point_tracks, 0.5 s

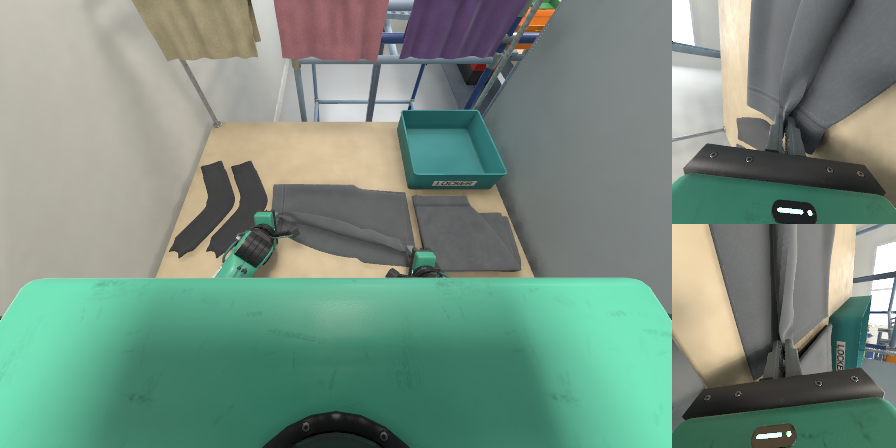R 227 83 689, 0 -41 91, 0 -91 -41, 5. L -202 -22 745, 0 -41 91, 0 91 41, 5. Base. Head 0 62. Camera 675, 0 -47 -88
0: (422.9, 274.0, 0.579)
1: (408.4, 253.5, 0.694)
2: (409.6, 246.5, 0.683)
10: (263.4, 232.4, 0.635)
11: (274.5, 219.8, 0.750)
12: (273.7, 212.8, 0.739)
base: (0.000, 0.000, 0.000)
head: (-0.001, 1.082)

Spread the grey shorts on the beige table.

0: (424.4, 273.7, 0.572)
1: (409.0, 256.6, 0.692)
2: (411.3, 242.3, 0.671)
10: (262.4, 231.8, 0.629)
11: (274.1, 222.6, 0.749)
12: (272.4, 208.5, 0.728)
head: (-0.002, 1.082)
